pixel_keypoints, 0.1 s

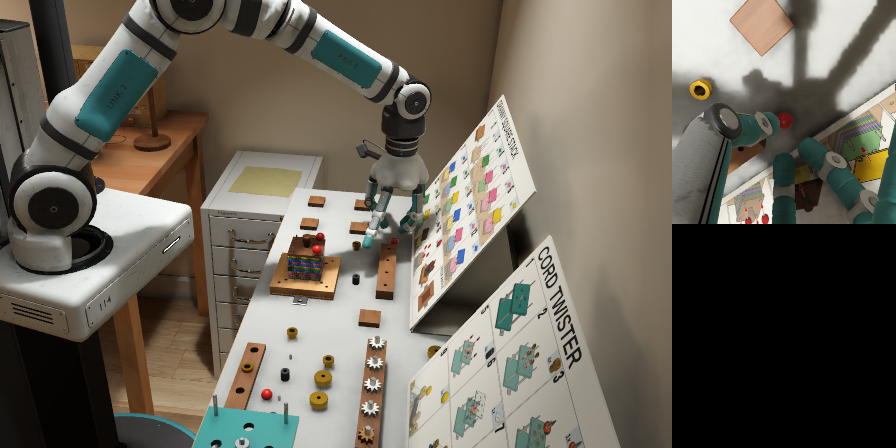R 114 -2 1250, -3 87 49, 98 12 -16, 23, tips 0 -19 147, 113 -36 129, 12 15 147, -11 16 146, -113 -36 129. Base. Camera 658, 3 -87 -49

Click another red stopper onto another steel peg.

R563427508549509507568512508i500500500m500500500r500500500l500500501
